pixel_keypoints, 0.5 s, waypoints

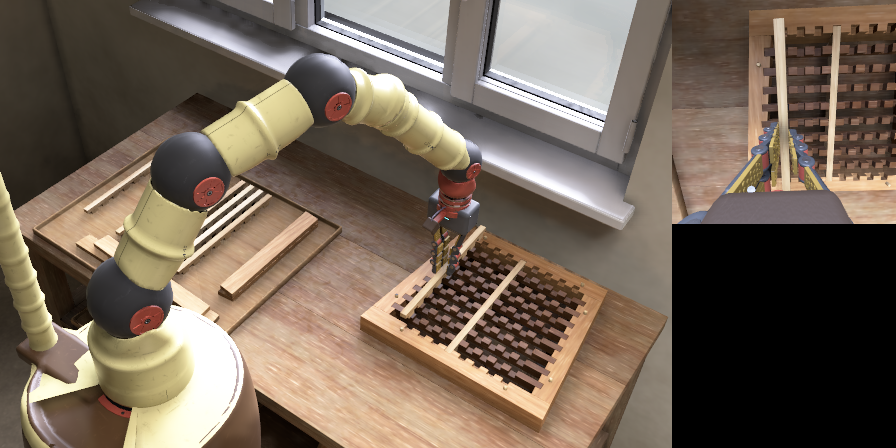R 229 84 1773, -1 73 68, 80 41 -43, 13. Base. Camera 1388, 0 -73 -68

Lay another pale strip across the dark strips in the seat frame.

R644515493632573493643581494 B500500500
